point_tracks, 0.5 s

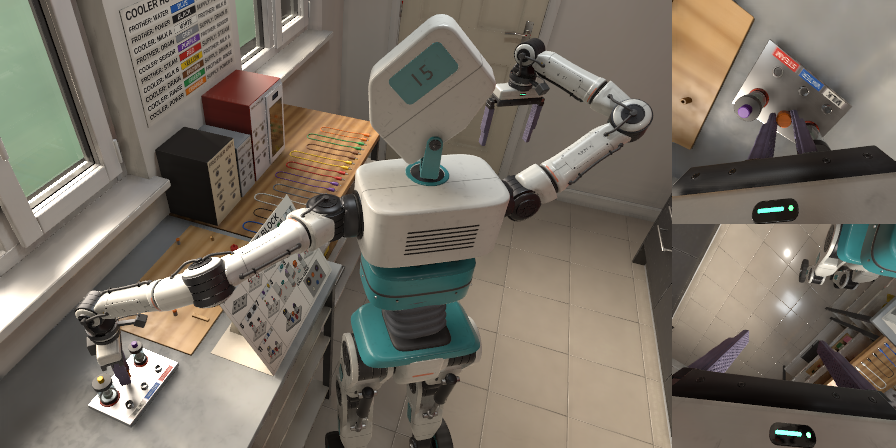R 497 -251 1453, -3 76 65, -98 10 -16, 128. L -537 381 1251, -3 76 65, 38 61 -70, 26. Base. Camera 1156, 3 -76 -65
0: (514.6, 100.2, 1.375)
1: (526.9, 135.8, 1.465)
2: (480.4, 139.6, 1.441)
10: (110.5, 345.1, 1.173)
11: (124.1, 381.0, 1.235)
12: (122.7, 365.9, 1.267)
base: (0.000, 0.000, 0.000)

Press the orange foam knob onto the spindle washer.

10: (111.9, 348.0, 1.181)
11: (124.9, 379.2, 1.252)
12: (124.2, 372.7, 1.266)
